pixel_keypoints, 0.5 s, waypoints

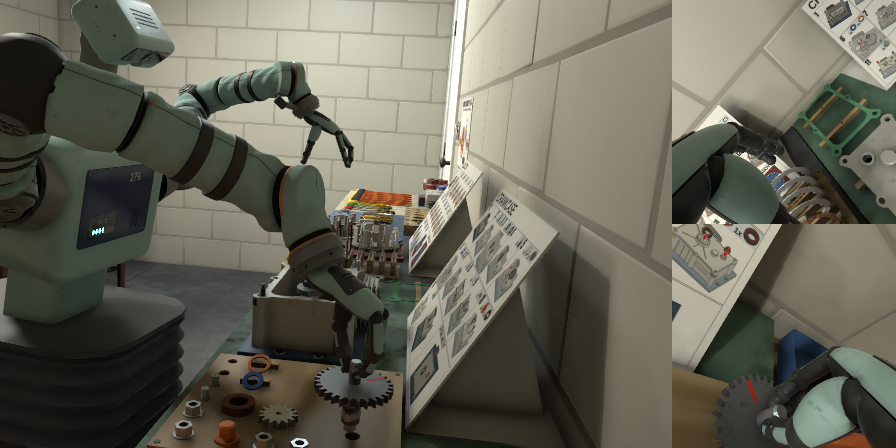R 22 158 671, -6 98 18, 80 16 -58, 5, tips 12 29 105, 18 48 106, 4 47 105. L -23 -140 1349, -6 98 18, -99 -8 11, 81, tips 13 10 103, 18 -89 104, 3 -90 105. Camera 1241, 6 -98 -18

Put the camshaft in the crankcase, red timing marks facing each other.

R526539499512692495527699500t504520492i498484493m500495498 L492325500
